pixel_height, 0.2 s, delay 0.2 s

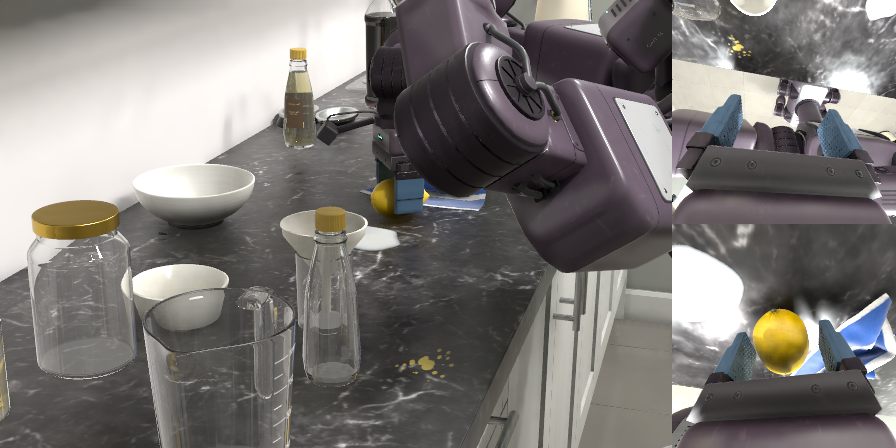R 85 457 1512, 1 100 1, -24 -1 97, 78. L 124 202 1158, 0 100 0, 33 0 94, 94. Camera 488, 0 31 95, 100 1 0

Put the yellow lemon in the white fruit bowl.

R399195031500500500493 L457057286
